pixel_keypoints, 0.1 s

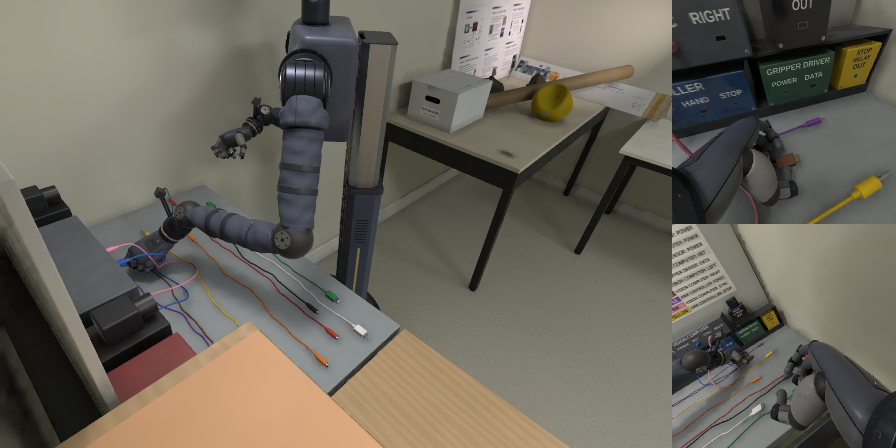R -350 -209 1310, 1 92 -40, -100 -2 -8, 13, tips 17 27 107, 17 67 108, 6 43 74, -10 40 66, -21 39 59. L -538 101 1122, -43 48 76, 66 -41 63, 15, tips 17 -26 107, 17 -68 108, 6 -44 74, -10 -40 66, -21 -39 60. Base. Camera 786, 6 -81 -59

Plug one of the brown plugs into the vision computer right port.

Rt500500500i500500500m500501499r500500500l500500500 L310525501314547503300559498t500499500i500500500m500500500r500500500l501500500 B500500500
